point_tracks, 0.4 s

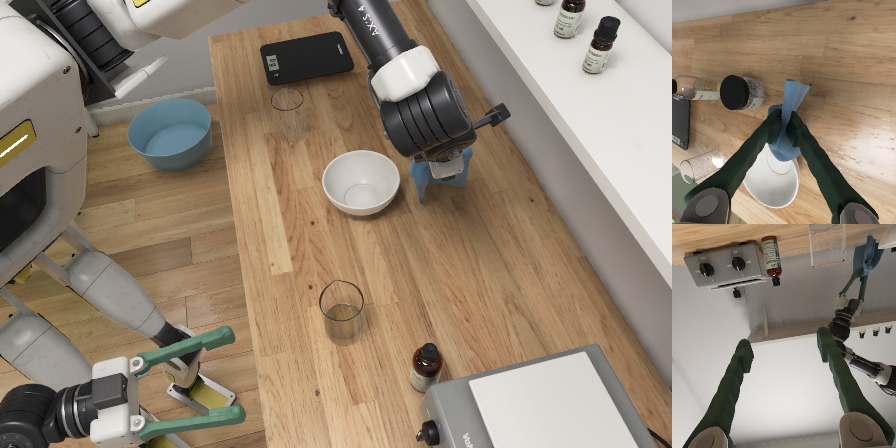R -138 190 664, 97 -22 11, -24 -77 59, 90. L 185 -113 939, 18 7 98, 23 97 -12, 3. Camera 828, -6 -59 -80
0: (130.6, 397.1, 0.651)
1: (231.9, 415.7, 0.632)
2: (221.6, 334.0, 0.697)
10: (439.6, 145.3, 0.822)
11: (440.1, 166.1, 0.938)
12: (436.9, 154.0, 0.941)

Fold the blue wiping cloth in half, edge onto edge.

0: (130.5, 397.7, 0.651)
1: (231.8, 416.5, 0.631)
2: (221.6, 334.6, 0.696)
10: (449.3, 182.5, 0.811)
11: (449.0, 199.2, 0.928)
12: (445.4, 185.9, 0.930)
